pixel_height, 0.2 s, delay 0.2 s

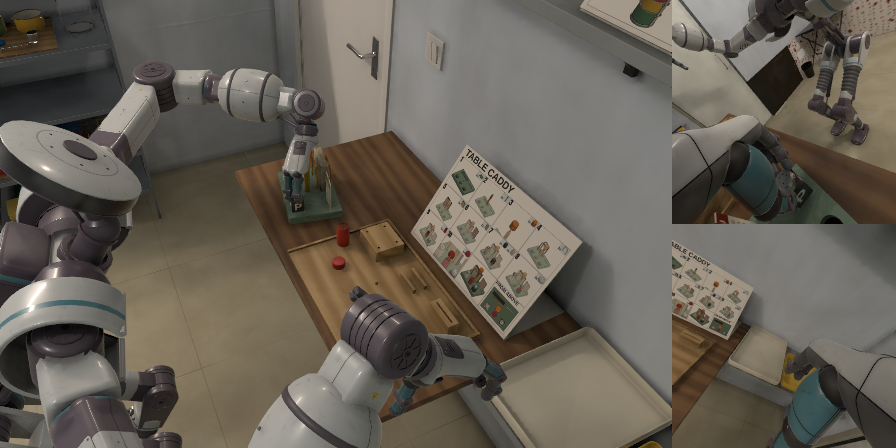R 163 786 476, 0 100 0, 96 0 28, 119, tips 21 -14 152, 30 130 154, 6 130 155. L -115 1035 1287, -1 100 0, 15 0 99, 29, tips 21 -33 154, 34 -82 155, 9 -82 155. Camera 1122, 0 67 74, 100 0 0

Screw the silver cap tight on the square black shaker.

R440393337t500500500i500500500m500500500 L295190088500414499507t500503500i500496500m500496499
